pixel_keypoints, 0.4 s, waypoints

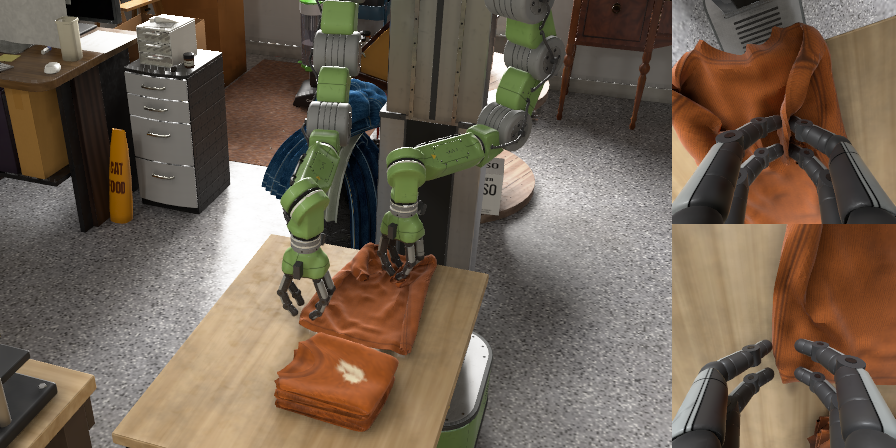R -61 173 1684, 0 86 51, 95 17 -28, 24, tips 18 -20 147, 18 20 147, -18 20 147, -18 -20 147. L 144 102 1812, -1 86 50, 80 31 -52, 0, tips 19 8 148, 18 -8 147, -18 -7 146, -18 9 148. Base. Camera 1024, 1 -86 -50

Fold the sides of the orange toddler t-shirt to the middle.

R469558505462627504479632505t500502500i500498500m500498500r500502500 L561492502564565500552558504t500506499i500494500m500493501r500505499
